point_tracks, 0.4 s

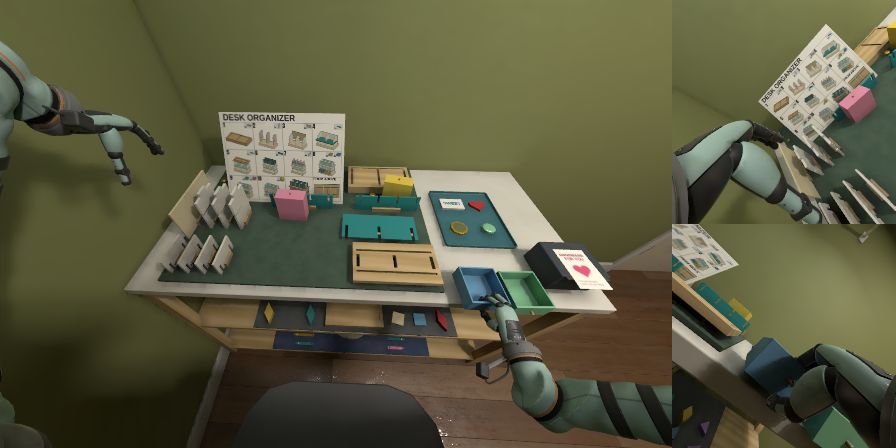R 376 207 572, 2 -5 100, 15 -99 -5, 9, tips 12 27 103, 17 48 104, 4 49 103. L -369 -115 428, 0 66 75, -4 75 -66, 81, tips 13 10 103, 18 -89 104, 3 -89 105. Base. Camera 1385, 0 -66 -75
0: (519.8, 328.0, 0.452)
1: (481.0, 309.3, 0.573)
2: (483.1, 298.4, 0.572)
3: (0.012, 0.027, 0.103)
4: (0.017, 0.048, 0.104)
5: (0.004, 0.049, 0.103)
10: (89.7, 94.0, 0.338)
11: (124.2, 179.0, 0.394)
12: (156.4, 148.8, 0.461)
13: (0.013, 0.010, 0.103)
14: (0.018, -0.089, 0.104)
15: (0.003, -0.089, 0.105)
base: (0.000, 0.000, 0.000)

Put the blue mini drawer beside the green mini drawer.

0: (518.8, 328.0, 0.454)
1: (480.6, 307.8, 0.574)
2: (482.0, 300.1, 0.573)
3: (0.014, 0.036, 0.101)
4: (0.017, 0.047, 0.104)
5: (0.004, 0.047, 0.102)
10: (89.4, 93.9, 0.337)
11: (124.0, 179.0, 0.394)
12: (156.2, 148.7, 0.461)
